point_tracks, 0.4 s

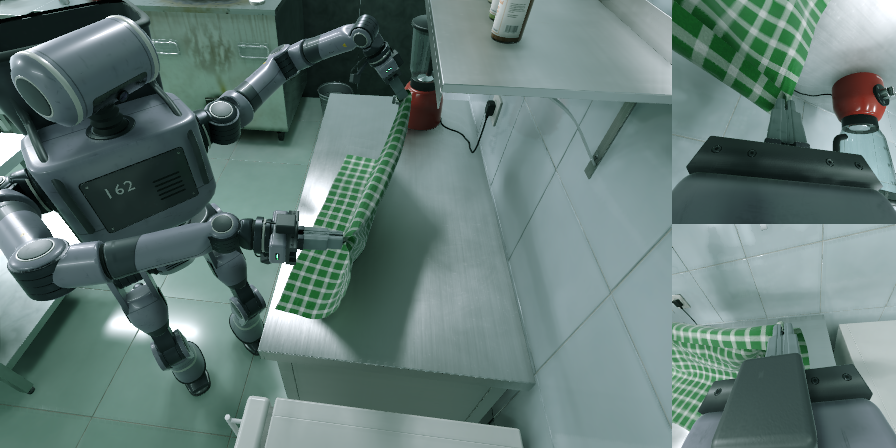R 0 31 719, 99 7 11, 3 73 -69, 3. L 190 -380 1095, 56 54 62, -19 -65 74, 2. Camera 1704, -1 -69 -72
0: (271.6, 235.0, 0.706)
1: (334.9, 234.5, 0.727)
2: (335.2, 243.5, 0.711)
10: (380.4, 58.9, 1.020)
11: (399.2, 91.0, 1.103)
12: (401.6, 94.0, 1.087)

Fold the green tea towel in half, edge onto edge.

0: (296.5, 263.3, 0.749)
1: (355.6, 262.5, 0.769)
2: (356.2, 270.8, 0.755)
10: (396.6, 84.1, 1.061)
11: (409.1, 115.8, 1.148)
12: (411.4, 118.8, 1.134)
